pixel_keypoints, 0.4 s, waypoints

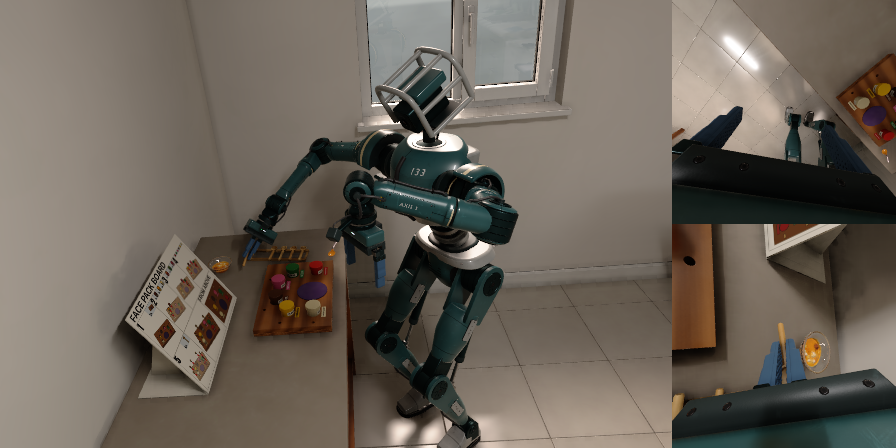R -318 112 1858, -49 87 -4, -79 -46 -39, 8. L 67 106 1195, 9 88 47, -51 -37 78, 110. Base. Camera 1017, -9 -88 -47

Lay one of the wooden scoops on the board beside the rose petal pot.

R431513451414552470411550469 L524499500 B500500500
